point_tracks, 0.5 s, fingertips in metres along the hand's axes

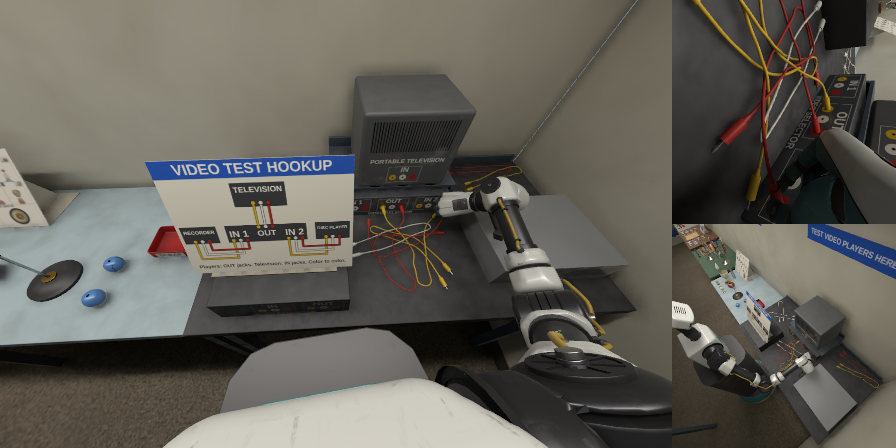R 377 -50 798, 11 -6 99, -98 15 11, 1, tips 16 35 124, 16 58 126, 6 45 65, -10 42 58, -22 41 53. Base. Head -9 52. Camera 661, 0 -60 -80
0: (455.0, 208.6, 0.679)
1: (443.7, 208.4, 0.797)
2: (437.6, 209.3, 0.799)
3 thumb: (0.016, 0.035, 0.124)
4 index: (0.016, 0.058, 0.126)
5 middle: (0.006, 0.045, 0.065)
6 ring: (-0.010, 0.042, 0.058)
7 little: (-0.022, 0.041, 0.053)
base: (0.000, 0.000, 0.000)
head: (-0.151, 0.900)

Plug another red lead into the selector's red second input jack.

0: (454.9, 208.6, 0.679)
1: (443.5, 208.4, 0.797)
2: (437.7, 209.3, 0.800)
3 thumb: (0.016, 0.041, 0.122)
4 index: (0.017, 0.050, 0.124)
6 ring: (-0.010, 0.043, 0.057)
7 little: (-0.021, 0.041, 0.052)
